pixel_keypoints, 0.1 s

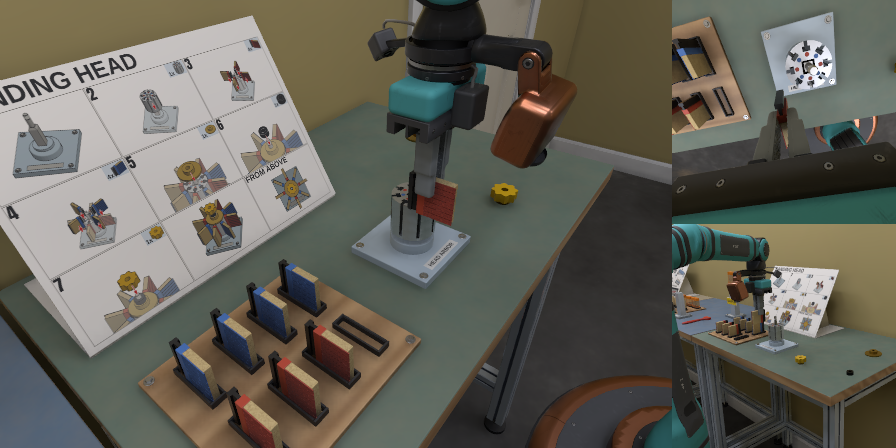R 105 -48 506, 4 81 58, 64 -47 61, 10. Camera 408, -4 -81 -59

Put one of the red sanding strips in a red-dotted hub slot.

R624260553606420554615410541
